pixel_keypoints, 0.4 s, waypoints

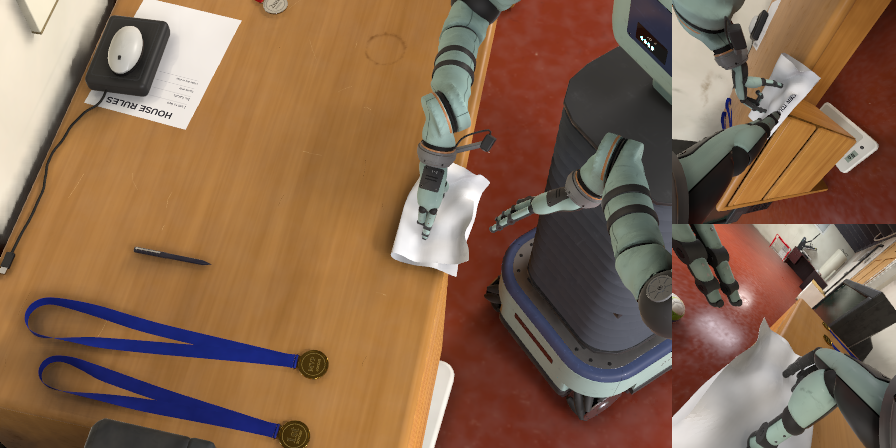R 167 -13 1708, 7 49 87, -36 82 -43, 53, tips 13 -8 104, 13 77 106, 5 37 63. L 354 17 1642, 11 71 69, 98 4 -20, 25, tips 47 -87 63, 23 -121 81, 4 -129 85. Camera 2253, -6 -49 -87

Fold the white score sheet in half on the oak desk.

R596433501600464500588511501t500500501i500498500m500501499 L689404522700480524676481522t500500500i500500500m500500500
